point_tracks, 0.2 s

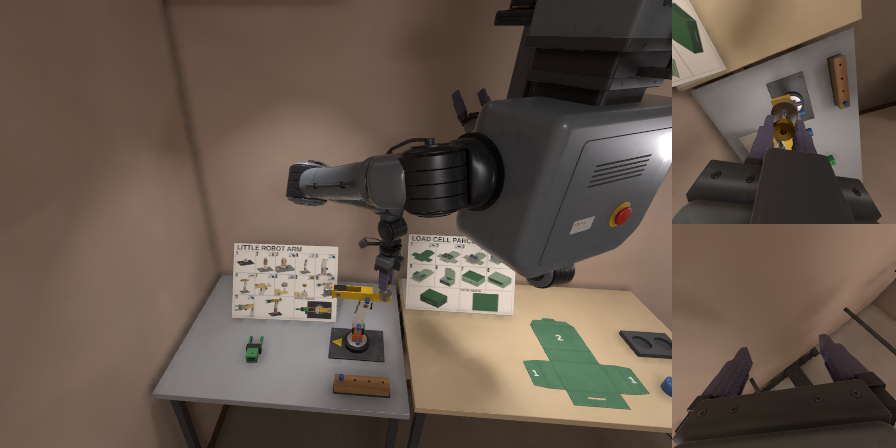R 420 -406 1067, -26 -95 18, -92 19 -35, 94. L 163 193 1106, -2 86 50, -57 41 -72, 28. Base. Camera 1017, 1 -87 -50
0: (481.4, 128.3, 1.046)
1: (482.3, 93.0, 1.087)
2: (454.1, 95.0, 1.047)
10: (388.5, 252.0, 1.046)
11: (381.4, 286.2, 1.089)
12: (388.2, 278.3, 1.123)
base: (0.000, 0.000, 0.000)

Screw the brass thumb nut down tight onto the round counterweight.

0: (481.5, 128.1, 1.046)
1: (482.3, 92.9, 1.087)
2: (454.2, 94.9, 1.047)
10: (390.0, 253.7, 1.046)
11: (382.7, 286.9, 1.093)
12: (388.3, 280.5, 1.121)
